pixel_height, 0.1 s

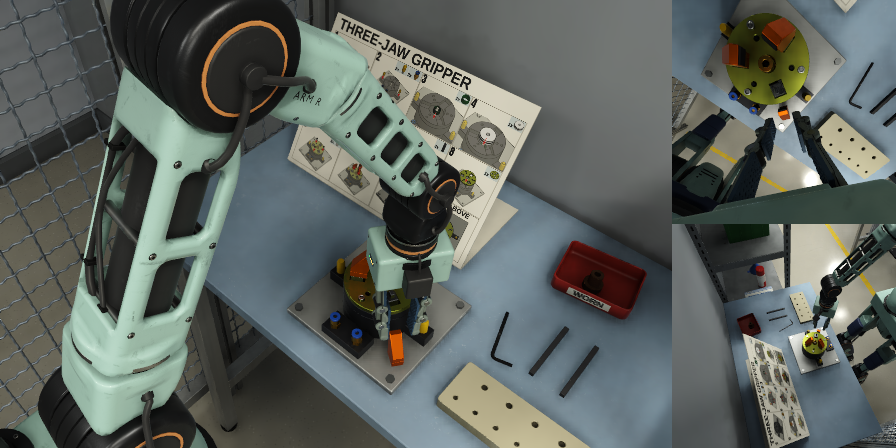R 94 763 505, 0 100 0, 98 0 20, 32. Base. Camera 867, 0 74 67, 100 -1 0

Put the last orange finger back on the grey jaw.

R398324097500500500500 B500500500
